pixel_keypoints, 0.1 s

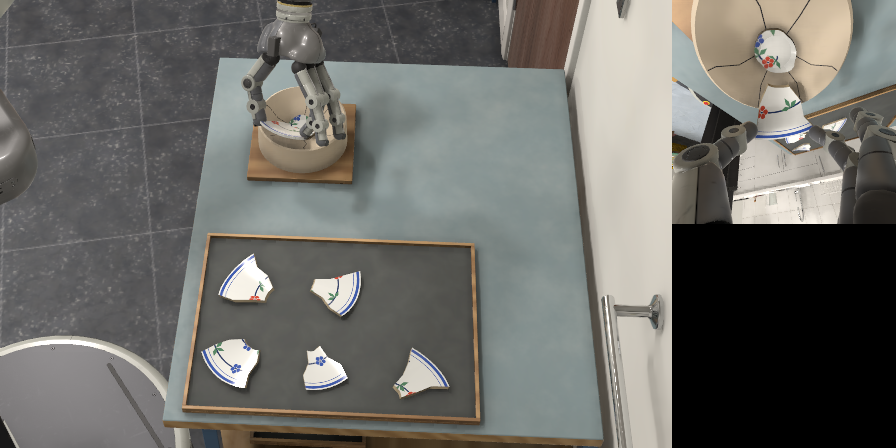R -91 -181 1943, -11 93 34, 87 25 -42, 70, tips 0 -48 176, 30 95 177, 0 45 178, -30 94 176. Base. Camera 2359, 0 -61 -79

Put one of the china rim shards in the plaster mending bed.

R455247504429340502466355506t500510499i500500500m500483497r500500500 B500500500
